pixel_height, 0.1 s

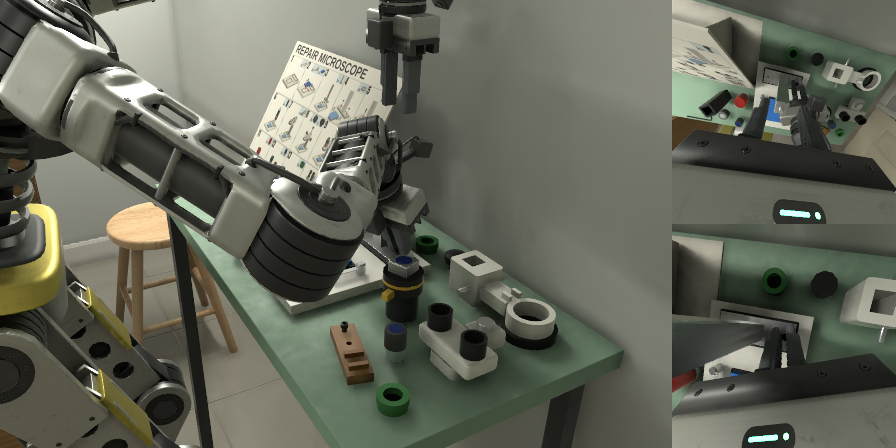R 92 441 816, 29 89 35, 77 0 -64, 8. L 88 233 864, 0 100 0, 48 0 -88, 40. Base. Camera 484, 0 44 90, 100 1 0

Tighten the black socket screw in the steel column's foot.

R399244043500511500492 L398100251 B500500500
